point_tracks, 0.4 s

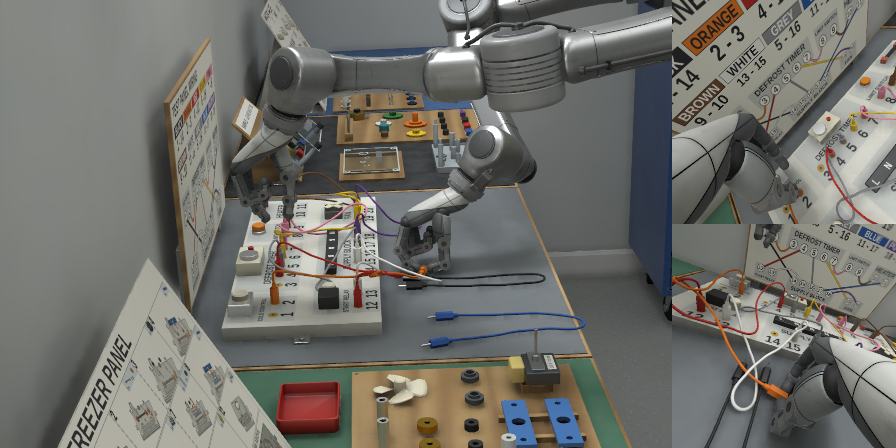R 149 80 1890, -1 99 11, -97 -4 23, 1, tips 18 39 122, 19 63 123, 7 48 68, -11 47 60. L -94 -19 1737, 26 92 29, 93 -15 -34, 11, tips 15 -31 134, 16 -70 135, 7 -47 80, -11 -44 71. Base. Camera 734, -5 -94 -34
0: (424.9, 199.5, 1.877)
1: (429.4, 270.7, 1.887)
2: (417.3, 270.1, 1.892)
3: (0.018, 0.039, 0.122)
4: (0.019, 0.063, 0.123)
5: (0.007, 0.048, 0.068)
6: (-0.011, 0.047, 0.060)
10: (252.3, 137.9, 1.701)
11: (283.4, 209.1, 1.731)
12: (265.3, 212.3, 1.742)
13: (0.015, -0.031, 0.134)
14: (0.016, -0.070, 0.135)
15: (0.007, -0.047, 0.080)
16: (-0.011, -0.044, 0.071)
base: (0.000, 0.000, 0.000)

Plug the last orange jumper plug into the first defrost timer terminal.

0: (424.6, 196.0, 1.875)
1: (429.0, 267.2, 1.885)
2: (417.2, 266.6, 1.890)
3: (0.019, 0.050, 0.118)
4: (0.021, 0.052, 0.117)
5: (0.007, 0.049, 0.068)
10: (255.4, 131.3, 1.690)
11: (289.2, 201.1, 1.725)
12: (270.8, 205.0, 1.735)
16: (-0.011, -0.043, 0.071)
